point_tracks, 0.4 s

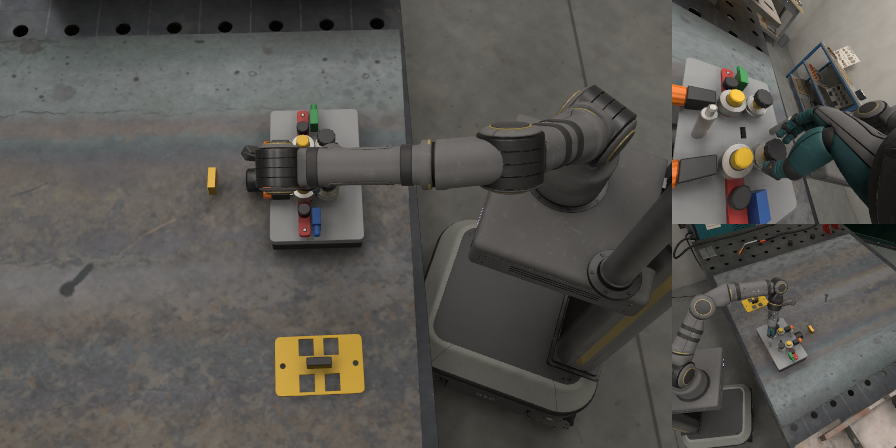R -13 -74 1263, -1 42 91, 71 -64 30, 37, tips 13 14 105, 20 64 105, 5 64 106. Base. Camera 1215, 1 -42 -91
0: (326.6, 140.0, 1.154)
1: (314.4, 188.8, 1.254)
2: (339.1, 167.1, 1.271)
3: (0.013, 0.014, 0.105)
4: (0.020, 0.064, 0.105)
5: (0.005, 0.064, 0.106)
base: (0.000, 0.000, 0.000)

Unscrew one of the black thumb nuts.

0: (326.0, 140.3, 1.155)
1: (316.5, 187.6, 1.256)
2: (336.4, 168.9, 1.271)
3: (0.012, 0.020, 0.105)
4: (0.020, 0.059, 0.105)
5: (0.005, 0.058, 0.106)
